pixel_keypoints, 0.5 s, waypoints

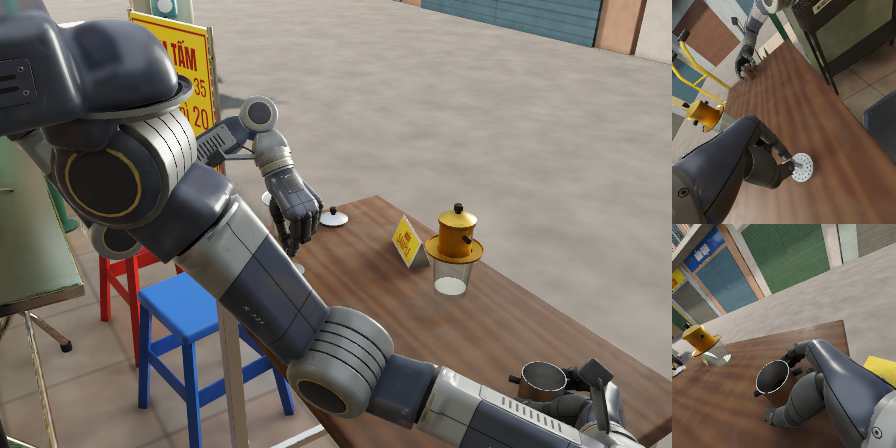R 272 219 812, -46 5 89, 85 -24 46, 73, tips 15 3 124, 23 91 125, 6 92 125, -10 41 66, -22 39 60. L -78 44 1107, 0 88 48, -63 -37 68, 0, tips 15 -36 124, 17 -50 125, 6 -45 63, -10 -43 56, -22 -42 51. Base. Camera 1437, 0 -88 -48

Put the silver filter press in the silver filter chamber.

R786778500686765505726734495t500510500i500491500m500491500r500500500l500500500 L453444500t502488496i502512495m500500500r500501500l500500500 B500500500
